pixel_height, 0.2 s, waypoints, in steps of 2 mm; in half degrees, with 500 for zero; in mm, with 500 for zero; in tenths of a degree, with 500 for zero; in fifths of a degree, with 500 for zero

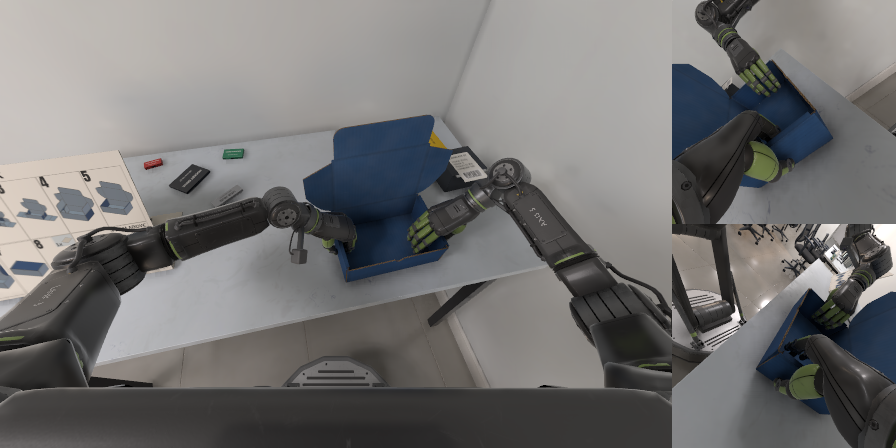R 261 581 347, -2 100 1, -96 -1 -29, 52, tips 16 39 125, 23 109 123, 6 104 128, -15 109 121, -29 105 102. L 13 583 323, 8 100 1, -98 8 -19, 4, tips 13 -33 125, 22 -53 125, 5 -52 124, -13 -51 120, -28 -74 109. Base. Head 0 55. Camera 1417, 0 82 57, 100 0 0

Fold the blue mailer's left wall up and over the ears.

R438234439499505506502t500500500i499500500m498505498r501501500l500500500 L340250416500500500496t504481495i499509496m500509495r501506497l500499500 B500500500
